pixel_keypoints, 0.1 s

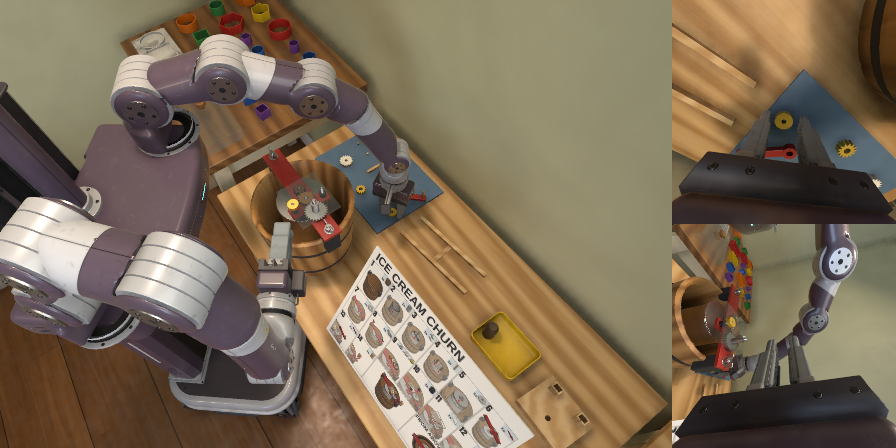R -93 16 806, 4 -86 51, -7 -51 -86, 17. L 151 -40 1228, 7 51 86, -89 -35 29, 38. Base. Camera 1078, -8 -51 -86

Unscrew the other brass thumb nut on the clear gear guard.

R440607500449520500445504500 L556426474545461477565474476 B500500500
